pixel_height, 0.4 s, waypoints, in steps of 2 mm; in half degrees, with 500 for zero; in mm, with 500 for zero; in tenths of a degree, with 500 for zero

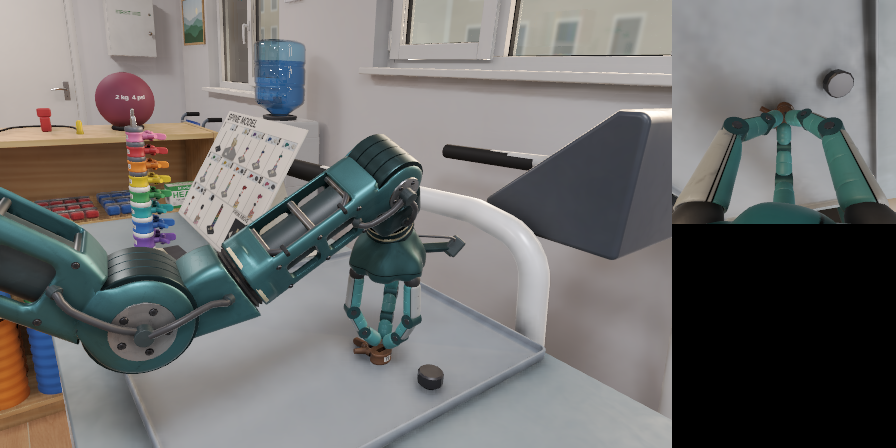R 75 328 539, 1 100 1, -29 1 -96, 5, tips 0 -11 153, 9 5 153, -9 5 152. Base. Camera 1231, 1 31 95, 100 -4 0

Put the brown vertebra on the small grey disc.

R382332452499449501499t500500500i500500501m500500500 B500500500
